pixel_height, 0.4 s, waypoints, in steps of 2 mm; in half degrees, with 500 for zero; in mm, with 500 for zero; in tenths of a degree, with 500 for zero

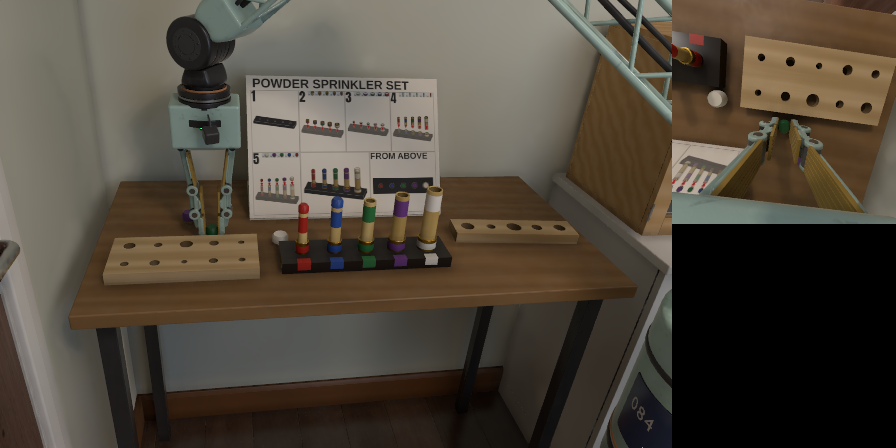R -208 530 944, 0 100 0, -99 0 -17, 23. Base. Camera 1368, 3 48 87, 100 -6 0

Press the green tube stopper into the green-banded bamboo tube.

R274184466500500500477 B500500500
